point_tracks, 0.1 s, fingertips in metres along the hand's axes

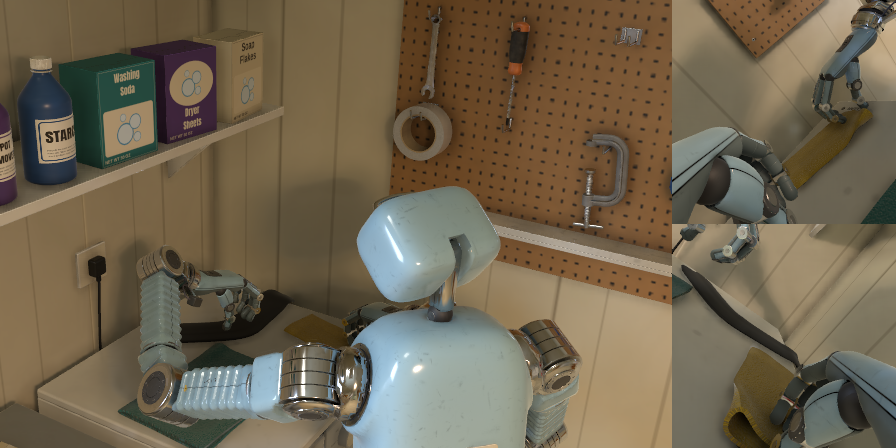R 61 272 1857, -16 86 49, -64 -46 61, 38, tips 16 62 127, 25 116 128, 7 116 127, -11 117 122, -27 119 107. L -213 203 1779, 1 90 44, -72 31 -62, 37, tips 16 -62 127, 24 -116 127, 7 -116 128, -11 -117 122, -27 -120 107. Camera 1836, 5 -92 -39
0: (371.7, 301.0, 1.798)
1: (370.7, 351.8, 1.839)
2: (353.5, 337.5, 1.875)
3 thumb: (0.016, 0.062, 0.127)
4 index: (0.025, 0.116, 0.128)
5 middle: (0.007, 0.116, 0.127)
6 ring: (-0.011, 0.117, 0.122)
7 little: (-0.027, 0.119, 0.107)
10: (232.2, 268.7, 1.726)
11: (225.2, 322.7, 1.761)
12: (246.5, 312.4, 1.797)
13 thumb: (0.016, -0.062, 0.127)
14 index: (0.024, -0.116, 0.127)
15 middle: (0.007, -0.116, 0.128)
16 ring: (-0.011, -0.117, 0.122)
17 little: (-0.027, -0.120, 0.107)

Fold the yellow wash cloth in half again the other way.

0: (371.5, 301.4, 1.799)
1: (370.5, 352.1, 1.840)
2: (353.4, 337.9, 1.875)
4 index: (0.026, 0.117, 0.127)
6 ring: (-0.011, 0.117, 0.123)
10: (232.3, 268.7, 1.726)
11: (225.4, 322.7, 1.762)
12: (246.5, 312.5, 1.797)
13 thumb: (0.016, -0.061, 0.126)
14 index: (0.025, -0.117, 0.127)
